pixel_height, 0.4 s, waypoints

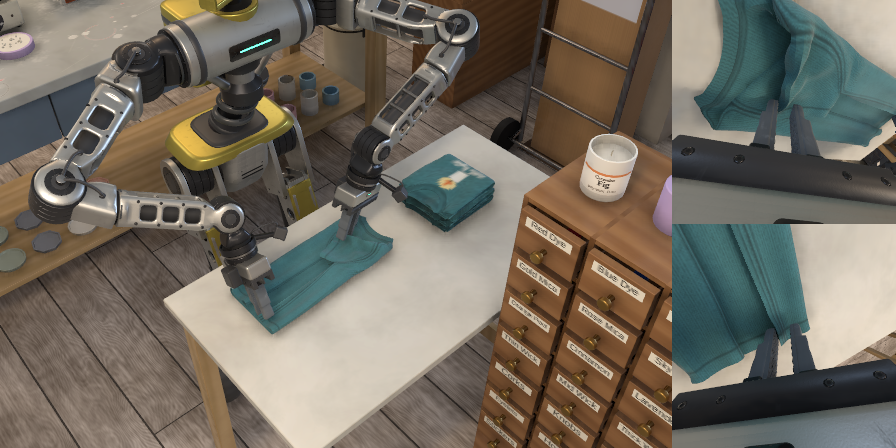R -167 1110 914, 28 90 -33, 58 -43 -69, 16. L -8 1105 1119, -28 94 -20, -51 -32 -79, 16. Base. Camera 1139, -2 70 72, 100 2 0

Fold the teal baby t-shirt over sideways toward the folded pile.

R261307031500500500499 L346229035500500500499
